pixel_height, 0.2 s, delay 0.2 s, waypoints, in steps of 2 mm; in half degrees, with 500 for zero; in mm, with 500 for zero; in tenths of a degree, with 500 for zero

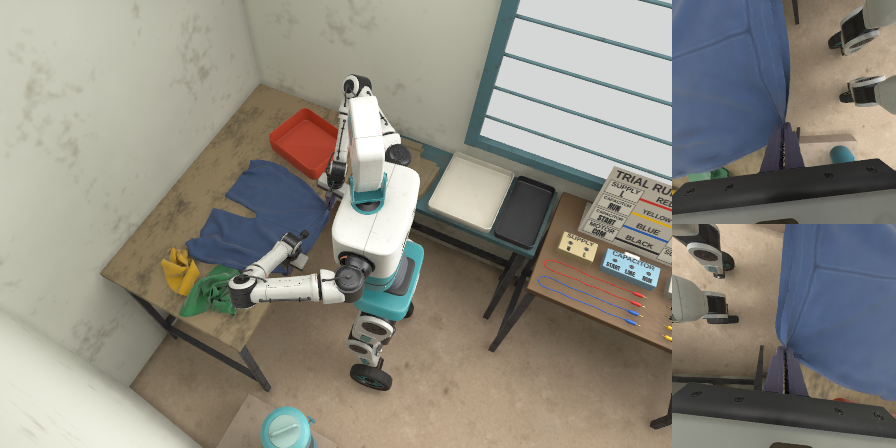R -100 1771 1165, -17 98 1, -87 -16 47, 4. L -257 1772 872, -15 98 10, 87 17 -46, 3. Base. Camera 2596, -4 85 52, 100 4 0

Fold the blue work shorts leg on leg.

R329205412500500500513 L288269412501500501514 B500500500
